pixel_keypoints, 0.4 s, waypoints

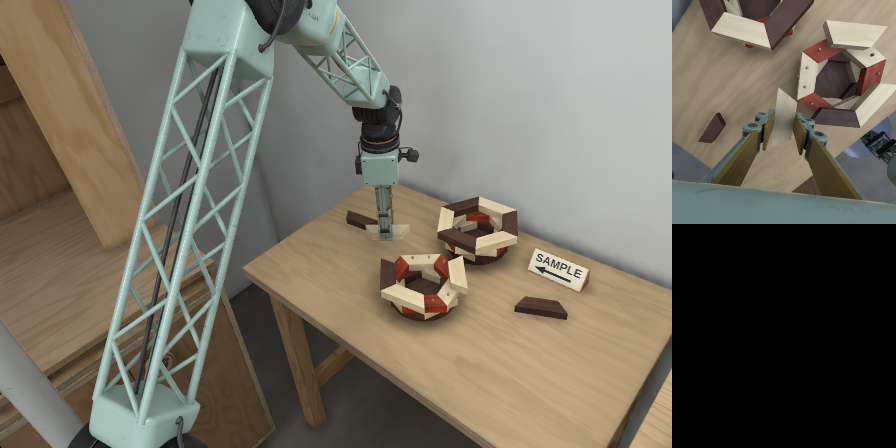R 131 7 1263, 12 79 60, -14 62 -77, 36. Base. Camera 927, -13 -79 -60

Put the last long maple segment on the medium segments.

R559459478558510477565526481 B500500500
